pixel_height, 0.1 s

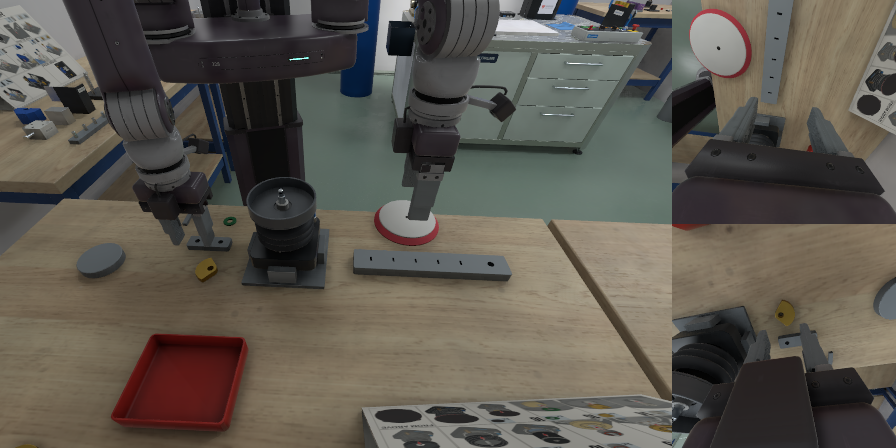R -248 396 389, 0 100 -1, -100 0 5, 44. L 126 286 375, 0 100 0, -5 0 -100, 70. Base. Camera 499, 1 68 73, 100 -2 0

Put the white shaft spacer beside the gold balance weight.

R184216148502500500497 L414194212 B500500500
